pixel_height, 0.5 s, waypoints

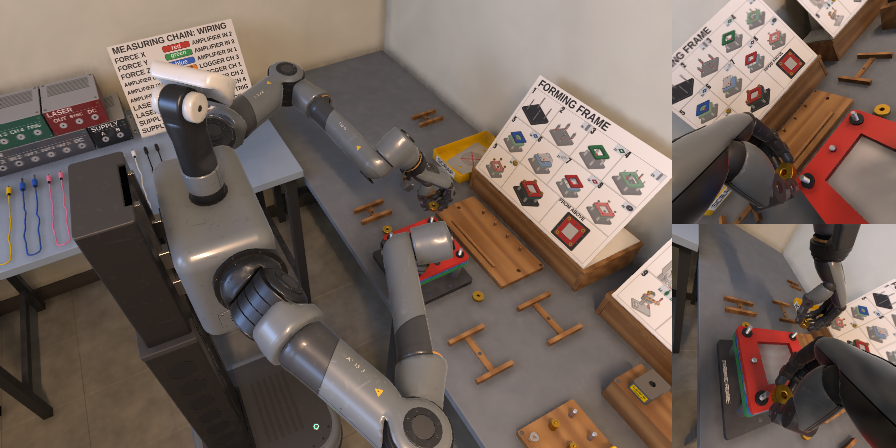R 175 865 662, -1 100 -1, 31 2 95, 20, tips 17 30 123, 25 66 124, 6 66 124, -14 61 121. L 224 860 843, 0 100 1, -99 1 -16, 19, tips 16 -30 123, 25 -64 124, 6 -68 124, -14 -61 121. Base. Camera 1014, -2 74 67, 100 3 0

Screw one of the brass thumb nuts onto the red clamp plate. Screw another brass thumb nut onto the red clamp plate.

R418263137500500500485t501507498i500494499m500498499r500500500 L433210142500500500485t501489497i499507498m500504499r500500500 B500500500
